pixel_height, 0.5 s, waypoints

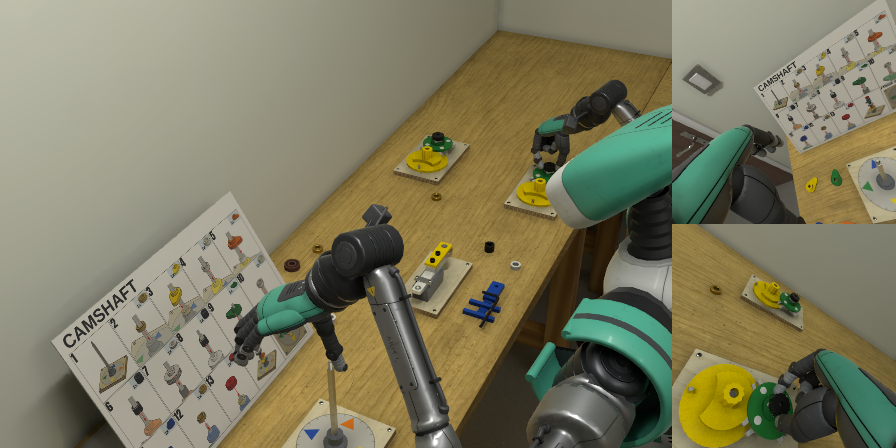R 423 1002 1625, 0 100 1, -70 -1 71, 8, tips 5 30 125, 23 62 125, 6 44 70, -10 40 63, -21 40 57. L -85 756 797, 0 100 0, 95 0 -32, 96, tips 15 12 123, 21 -106 124, 4 -106 125, -13 -107 122, -28 -104 102. Base. Camera 1059, -3 57 82, 100 4 0

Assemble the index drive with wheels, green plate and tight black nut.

R548164057500500500506t509495500i492506500m500500499l500500500 L294353303 B500500500
